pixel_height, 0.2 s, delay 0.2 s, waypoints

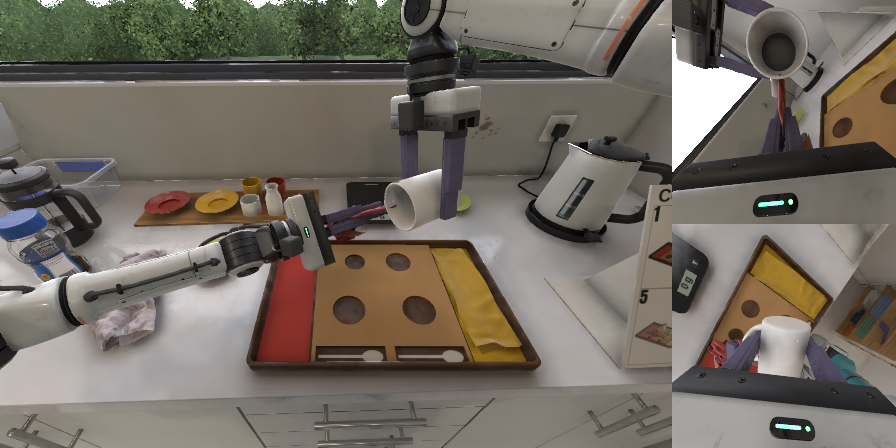R 153 247 361, 13 96 -24, 42 -27 -87, 76. L 77 304 419, 89 0 46, 31 74 -59, 4. Base. Head -3 39. Camera 465, 0 63 78, 100 0 0

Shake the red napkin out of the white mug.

R432200223499499500461 L368211151499499501498 B500500500 E497501
